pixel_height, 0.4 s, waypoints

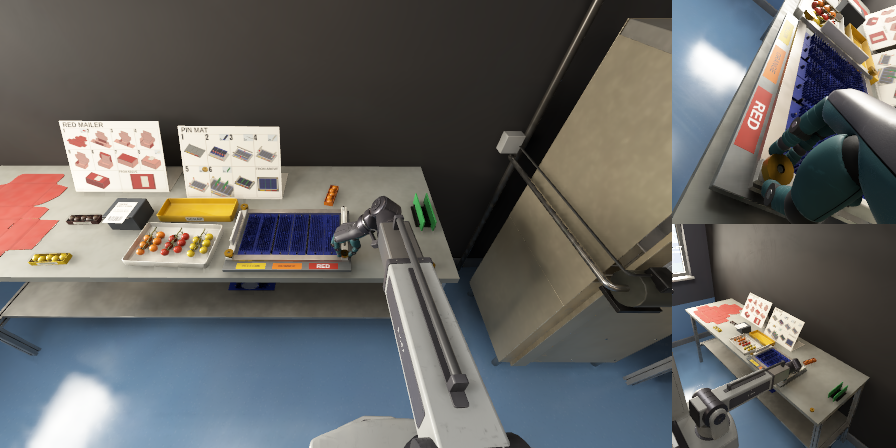R 31 766 608, 0 100 0, -98 0 18, 21, tips 15 30 122, 24 65 123, 6 65 123, -8 29 71, -16 29 63. Base. Head 1 46. Camera 832, 0 72 70, 100 0 0

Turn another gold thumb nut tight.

R344252066500507500485t503522491i497484496m500487495r500500499l502500506 B500500500 E500500
